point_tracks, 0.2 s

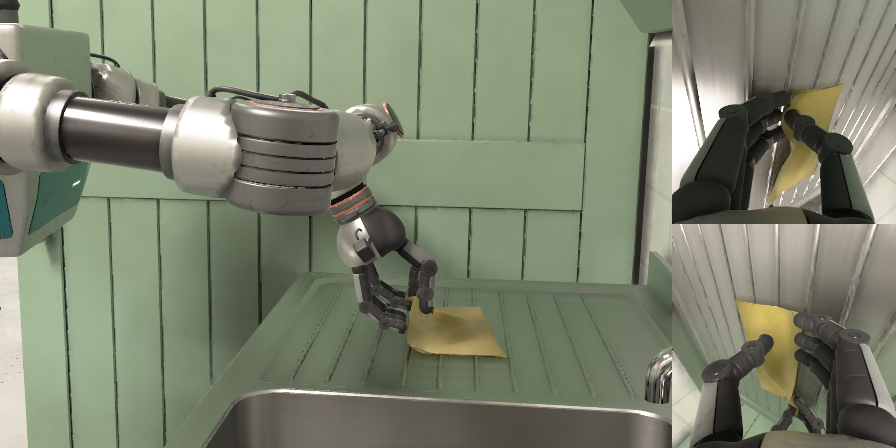R 99 114 1199, 48 87 14, -88 47 12, 22, tips 0 -21 145, 23 19 147, 0 19 147, -23 18 147. L 109 111 1392, 48 86 14, 88 -47 -11, 1, tips 0 9 146, 23 -3 146, 0 -9 148, -23 -2 147. Base. Camera 380, 1 -98 -18
0: (366.2, 230.8, 1.183)
1: (423.3, 301.7, 1.197)
2: (395.1, 316.2, 1.202)
3: (0.000, -0.021, 0.145)
4: (0.023, 0.019, 0.147)
5: (0.000, 0.019, 0.147)
6: (-0.023, 0.018, 0.147)
10: (368.4, 227.6, 1.375)
11: (411.5, 291.7, 1.391)
12: (399.7, 297.8, 1.393)
13: (0.000, 0.009, 0.146)
14: (0.023, -0.003, 0.146)
15: (0.000, -0.009, 0.148)
16: (-0.023, -0.002, 0.147)
base: (0.000, 0.000, 0.000)

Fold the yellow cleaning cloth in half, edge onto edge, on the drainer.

0: (365.5, 227.8, 1.182)
1: (422.7, 298.8, 1.196)
2: (394.4, 313.3, 1.201)
3: (0.000, -0.020, 0.144)
4: (0.023, 0.019, 0.146)
5: (0.000, 0.019, 0.146)
6: (-0.023, 0.019, 0.147)
10: (368.6, 227.6, 1.375)
11: (411.5, 291.8, 1.391)
12: (399.9, 297.9, 1.393)
13: (0.000, 0.004, 0.143)
15: (0.000, -0.003, 0.145)
16: (-0.023, 0.001, 0.145)
base: (0.000, 0.000, -0.001)
